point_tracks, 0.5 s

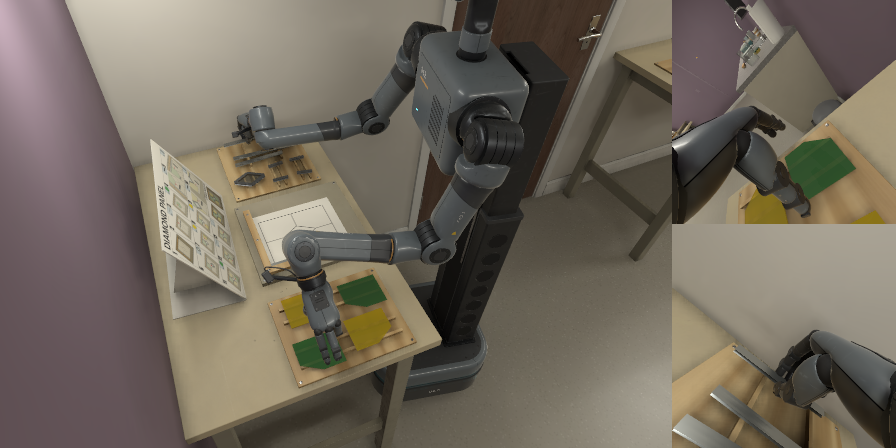R -310 -299 1661, -11 52 85, -45 -79 42, 6, tips 17 36 123, 25 59 124, 6 58 124, -13 40 58. L -31 258 1099, 11 67 74, -38 -66 65, 96, tips 17 13 122, 29 -106 123, 6 -107 125, -13 -40 67. Base. Camera 1061, 0 -68 -73
0: (244.3, 112.5, 1.559)
1: (247.5, 139.8, 1.655)
2: (244.7, 134.5, 1.666)
3: (0.017, 0.036, 0.123)
4: (0.025, 0.059, 0.124)
5: (0.006, 0.058, 0.124)
6: (-0.013, 0.040, 0.058)
10: (314.5, 306.8, 1.011)
11: (312.9, 315.0, 1.137)
12: (331.0, 356.0, 1.062)
13: (0.017, 0.013, 0.122)
14: (0.029, -0.106, 0.123)
15: (0.006, -0.107, 0.125)
16: (-0.013, -0.040, 0.067)
base: (0.000, 0.000, 0.000)

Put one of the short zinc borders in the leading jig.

0: (253.5, 127.8, 1.471)
1: (254.4, 155.8, 1.565)
2: (250.1, 152.3, 1.571)
3: (0.019, 0.054, 0.116)
4: (0.024, 0.049, 0.121)
5: (0.006, 0.050, 0.120)
6: (-0.013, 0.041, 0.057)
10: (314.8, 306.9, 1.010)
11: (313.2, 315.1, 1.137)
12: (331.2, 356.0, 1.061)
